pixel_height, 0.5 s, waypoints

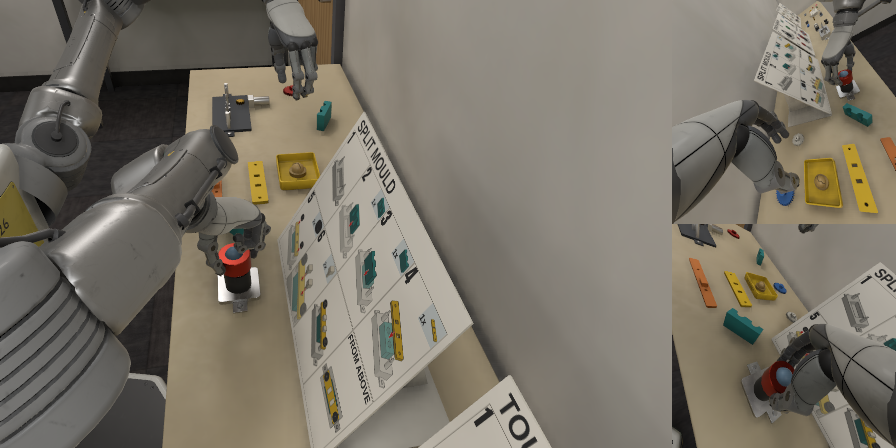R -143 550 538, -1 100 0, 68 1 73, 45, tips 13 19 134, 26 80 136, 7 80 135, -11 44 65. L -73 401 864, 0 100 0, -58 0 82, 58, tips 13 -14 134, 25 -88 135, 7 -88 135, -11 -44 71. Camera 625, 3 66 75, 100 -4 0

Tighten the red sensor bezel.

R235256074499590499486t502522496i498488498m500488497r500502496 L290083224501501500501t500500500i500500500m500500500r500500500
